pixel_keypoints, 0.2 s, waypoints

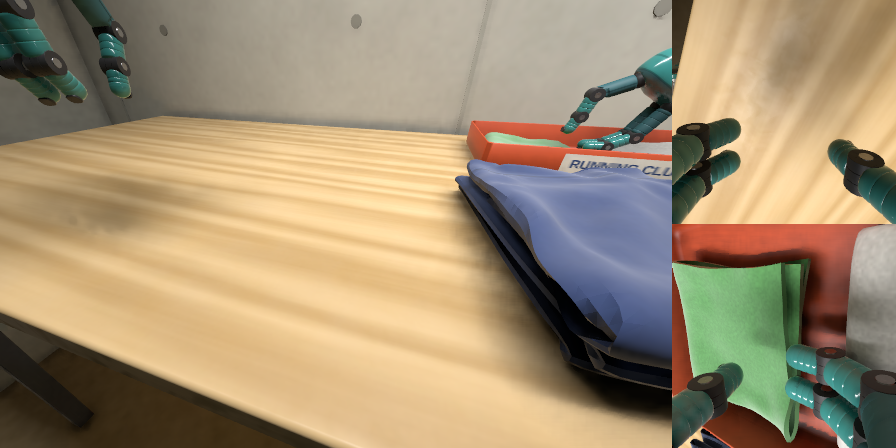R 438 -149 440, -55 60 58, 78 62 9, 27, tips 0 -35 146, 12 10 147, -12 8 147. L -231 -134 236, 7 87 48, -6 -48 88, 56, tips 0 37 145, 12 -36 147, -12 -36 147. Base. Head 0 32. Camera 155, 0 -85 -53

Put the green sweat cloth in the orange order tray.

R839275502740360501756384500t500500500i500500500m500500500 L165083500281287493220286509i500500500m500500500 B500500500
